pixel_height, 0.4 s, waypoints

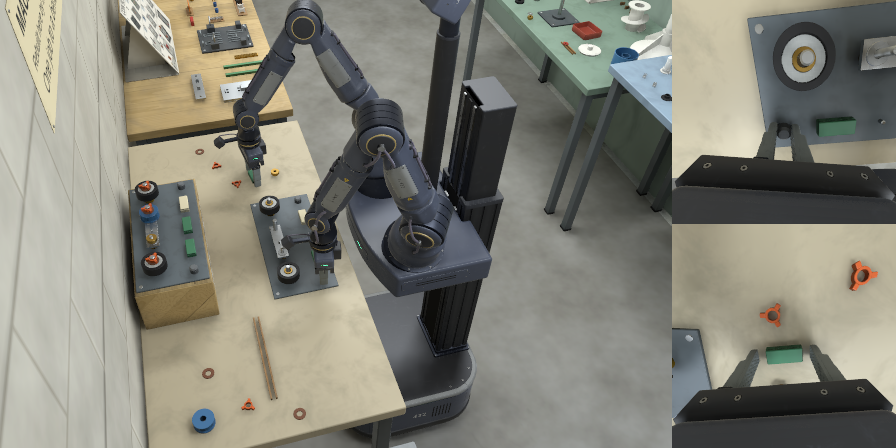R -250 1289 1473, 0 100 0, -39 0 92, 72. L -31 1283 1068, 0 100 0, -8 0 100, 19. Camera 1304, 0 71 70, 100 0 0

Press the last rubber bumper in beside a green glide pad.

R252173015500500500460 L323275021500500500515
